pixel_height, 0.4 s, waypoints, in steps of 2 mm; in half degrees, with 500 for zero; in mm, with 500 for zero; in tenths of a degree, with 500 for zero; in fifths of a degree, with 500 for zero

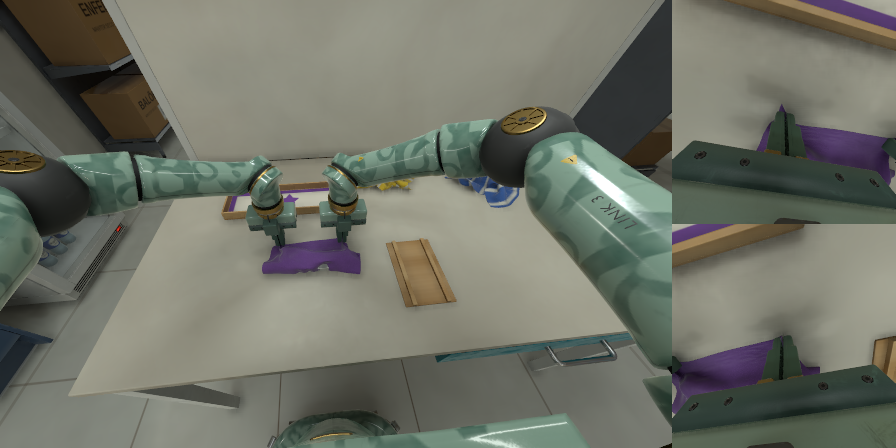R 16 496 387, 0 100 0, 100 0 10, 2. L -153 497 376, 0 100 0, 100 0 10, 2. Base. Head -6 49. Camera 1310, 0 75 66, 100 0 0

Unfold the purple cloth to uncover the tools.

R341233414501500500499 L278237414500500501499 B500500500 E504500
